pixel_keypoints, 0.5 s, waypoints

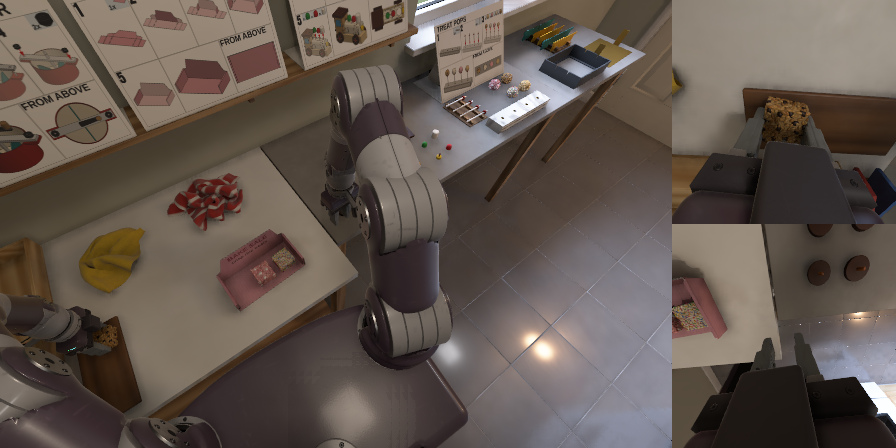R 10 -22 884, 0 54 84, 77 -53 34, 30. L -612 301 795, 0 54 84, 46 75 -48, 52. Base. Camera 863, 0 -54 -84

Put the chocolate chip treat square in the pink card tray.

R503448500496494500509480500 L223643449262680457259645454 B500500500
